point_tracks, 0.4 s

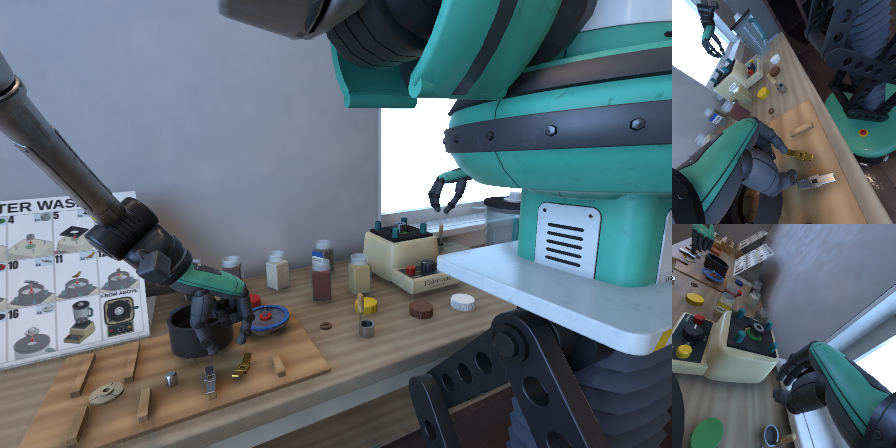R 311 -46 958, -23 94 25, -97 -24 0, 10, tips 15 35 124, 21 59 125, 4 60 125, -12 60 122, -27 62 109. L -167 180 505, 3 97 24, -82 16 -55, 15, tips 15 -26 125, 15 -68 126, 6 -44 75, -10 -40 66, -21 -39 60. Base. Camera 343, -3 -97 -24
0: (454.9, 166.7, 0.928)
1: (446.5, 208.3, 0.958)
2: (436.7, 205.9, 0.958)
3: (0.015, 0.035, 0.124)
4: (0.021, 0.059, 0.125)
5: (0.004, 0.060, 0.125)
6: (-0.012, 0.060, 0.122)
7: (-0.027, 0.062, 0.109)
10: (217.4, 267.1, 0.477)
11: (214.8, 344.4, 0.496)
12: (237.7, 336.1, 0.515)
13: (0.015, -0.026, 0.125)
14: (0.015, -0.068, 0.126)
15: (0.006, -0.044, 0.075)
16: (-0.010, -0.040, 0.066)
17: (-0.021, -0.039, 0.060)
base: (0.000, 0.000, 0.000)

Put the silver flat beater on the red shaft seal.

0: (454.9, 166.7, 0.928)
1: (446.6, 208.3, 0.958)
2: (436.7, 205.9, 0.958)
5: (0.004, 0.059, 0.125)
7: (-0.027, 0.061, 0.109)
10: (196.5, 287.3, 0.451)
11: (194.6, 367.3, 0.472)
12: (220.0, 359.7, 0.487)
15: (0.006, -0.044, 0.074)
17: (-0.021, -0.039, 0.059)
